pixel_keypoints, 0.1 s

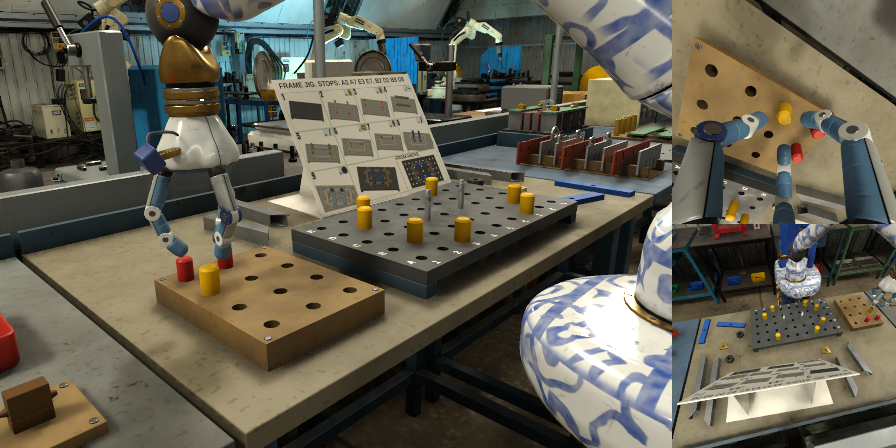R -153 21 629, 3 96 29, -70 -19 69, 44, tips 0 -30 147, 26 15 146, -26 15 146. Base. Camera 298, -2 -96 -29

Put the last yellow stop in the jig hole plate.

R362406514388564511358543515t500499500i500500500m500500500
